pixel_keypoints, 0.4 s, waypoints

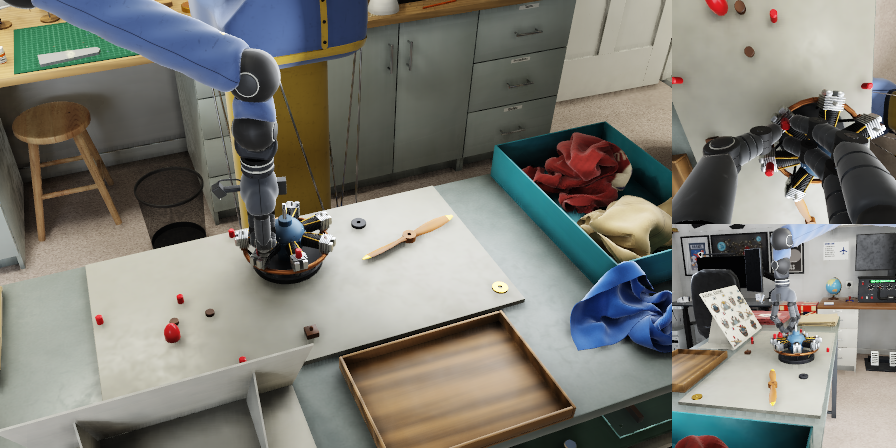R -142 38 1394, -1 77 64, -13 -64 76, 5, tips 0 -14 177, 15 18 179, -15 10 176. Base. Camera 1014, -1 -78 -62

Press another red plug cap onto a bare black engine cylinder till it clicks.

R419438500423521497423502504t500493500i500501500m500509501 B500500500
